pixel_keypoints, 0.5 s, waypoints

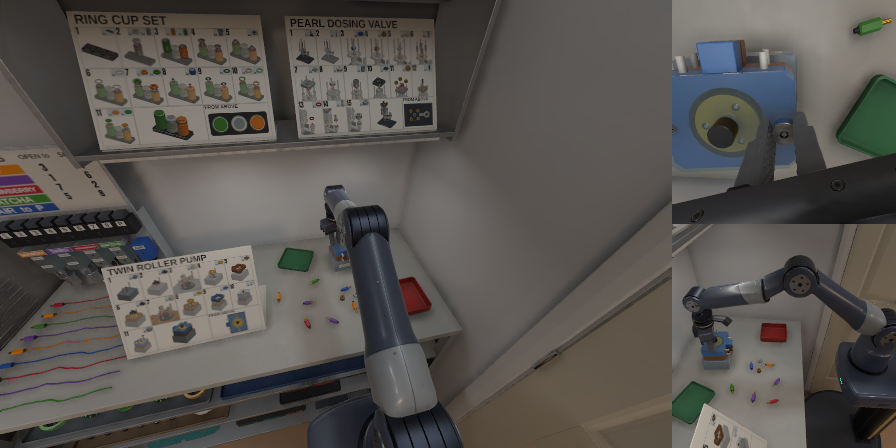R -3 73 940, 0 79 61, -85 32 -41, 18. Base. Camera 774, 0 -78 -62

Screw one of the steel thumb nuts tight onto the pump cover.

R498490500504521502492527498 B500500500
